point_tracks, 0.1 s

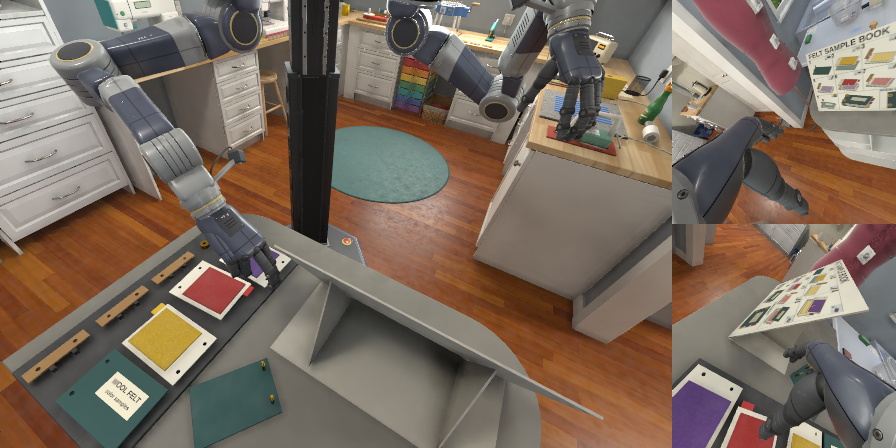R -165 83 581, -7 73 68, 85 41 -34, 96, tips 15 -12 123, 24 106 124, 6 106 125, -10 41 66, -21 39 60. L 390 -198 570, -7 72 69, -21 -69 70, 96, tips 15 12 123, 21 -106 124, 4 -106 125, -13 -107 122, -28 -104 102. Base. Camera 597, 7 -72 -69
0: (240.5, 220.4, 0.499)
1: (227.4, 252.8, 0.601)
2: (272.6, 280.4, 0.561)
3: (0.015, -0.012, 0.123)
4: (0.024, 0.106, 0.124)
5: (0.006, 0.106, 0.125)
6: (-0.010, 0.041, 0.066)
7: (-0.021, 0.039, 0.060)
10: (582.0, 46.3, 0.487)
11: (521.7, 105.1, 0.610)
12: (564.3, 132.5, 0.530)
13: (0.015, 0.012, 0.123)
14: (0.021, -0.106, 0.124)
15: (0.004, -0.106, 0.125)
16: (-0.013, -0.107, 0.122)
17: (-0.028, -0.104, 0.102)
base: (0.000, 0.000, 0.000)

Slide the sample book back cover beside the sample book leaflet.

0: (256.6, 213.3, 0.516)
1: (240.9, 246.3, 0.617)
2: (286.5, 272.0, 0.579)
5: (0.007, 0.106, 0.125)
10: (581.8, 46.5, 0.488)
11: (521.7, 105.3, 0.611)
12: (564.3, 132.6, 0.530)
